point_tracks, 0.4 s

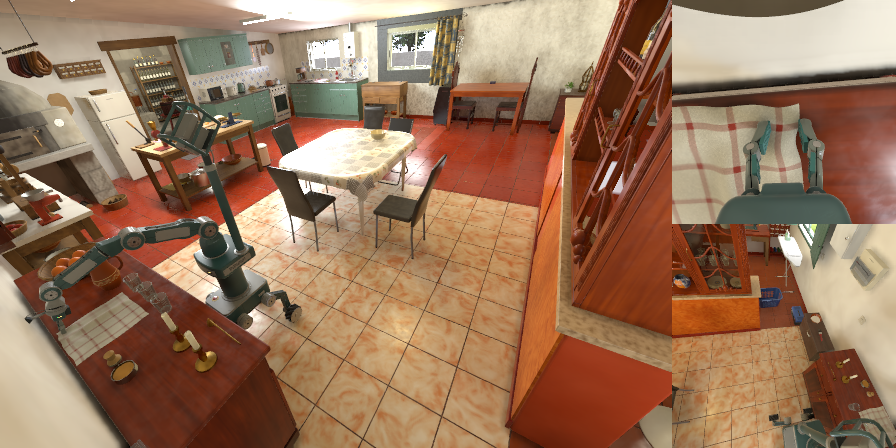R -1253 484 1277, -6 95 31, -81 -23 54, 32. Base. Camera 1000, -10 -82 -56
0: (54.6, 306.3, 1.240)
1: (62.8, 331.2, 1.263)
2: (59.7, 326.3, 1.291)
base: (0.000, 0.000, 0.000)

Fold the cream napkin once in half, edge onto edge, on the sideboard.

0: (55.3, 307.4, 1.236)
1: (63.2, 331.5, 1.265)
2: (60.5, 327.3, 1.287)
